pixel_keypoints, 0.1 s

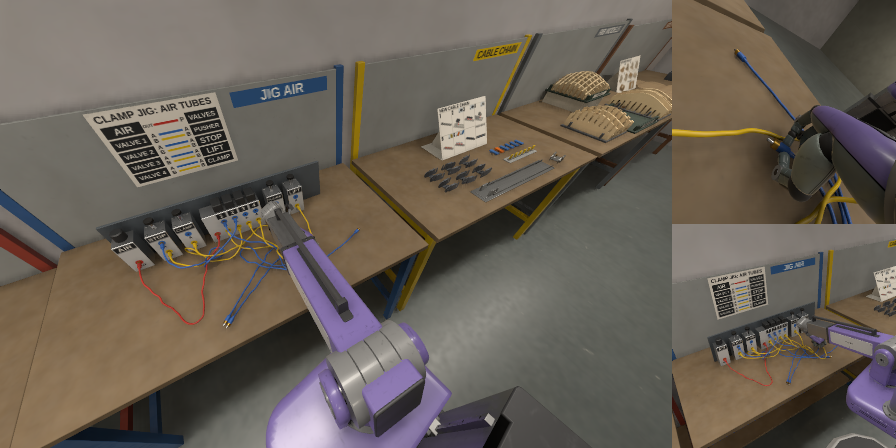R -119 103 1035, 6 64 76, 92 27 -30, 0, tips 17 37 103, 20 58 104, 6 32 77, -8 29 69, -16 30 60. Base. Camera 838, 0 -68 -73

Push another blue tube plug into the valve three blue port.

R462499464463525469468526470t502514491i503483489m501499496r500499496l500500498 B500500500
